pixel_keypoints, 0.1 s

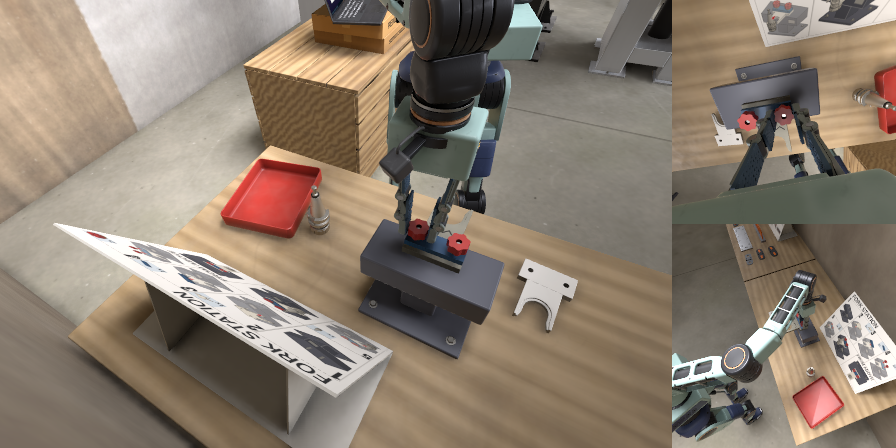R 123 0 512, 7 65 76, -90 -28 32, 30. Camera 579, -7 -65 -76

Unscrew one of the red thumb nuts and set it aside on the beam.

R593402498603497511562499486
